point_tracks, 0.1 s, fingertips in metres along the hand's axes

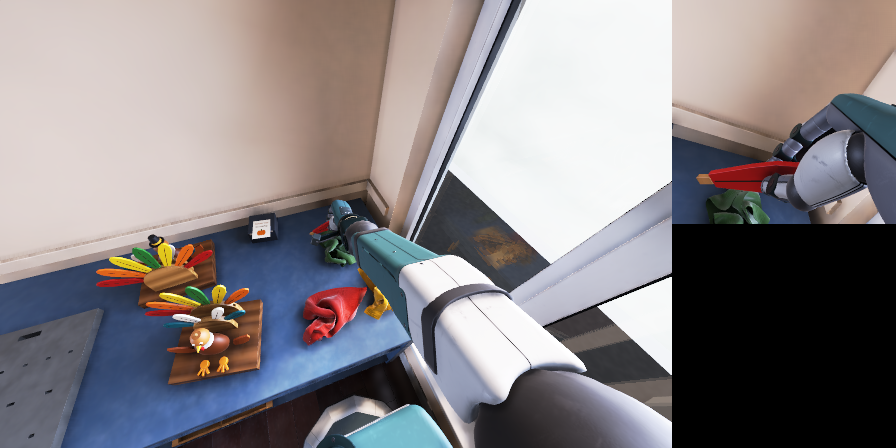R -16 -1 671, -29 36 89, 4 -92 39, 1, tips 15 38 124, 21 54 125, 5 55 126. Base. Head 70 50. Camera 855, 0 -64 -77
0: (342.5, 205.5, 0.565)
1: (329.6, 226.1, 0.667)
2: (329.9, 219.5, 0.675)
3 thumb: (0.015, 0.038, 0.124)
4 index: (0.021, 0.054, 0.125)
5 middle: (0.005, 0.055, 0.126)
base: (0.000, 0.000, 0.000)
head: (1.221, 0.874)

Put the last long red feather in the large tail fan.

0: (342.1, 205.5, 0.565)
1: (329.4, 225.9, 0.667)
2: (329.7, 219.8, 0.675)
3 thumb: (0.017, 0.049, 0.120)
4 index: (0.021, 0.048, 0.123)
5 middle: (0.004, 0.051, 0.124)
base: (0.005, 0.000, 0.090)
